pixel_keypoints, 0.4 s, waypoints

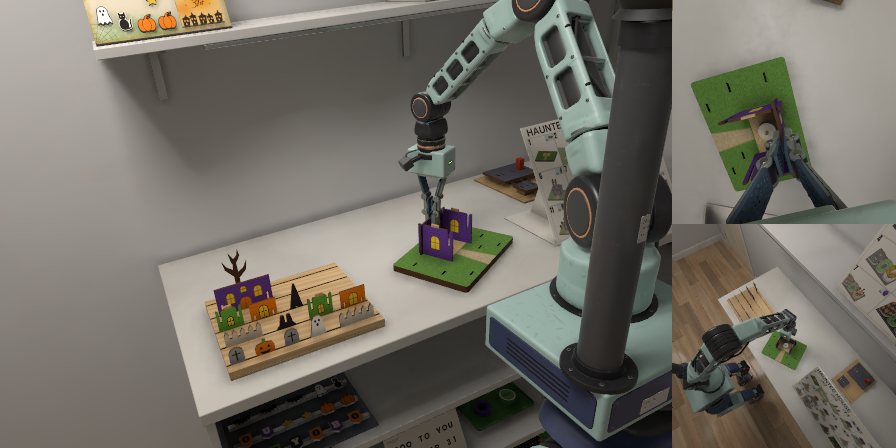R 236 -14 1249, 10 89 45, -78 -21 59, 3. Base. Camera 650, -10 -89 -44

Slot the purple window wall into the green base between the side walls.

R594422500602492496588487504 B500500500
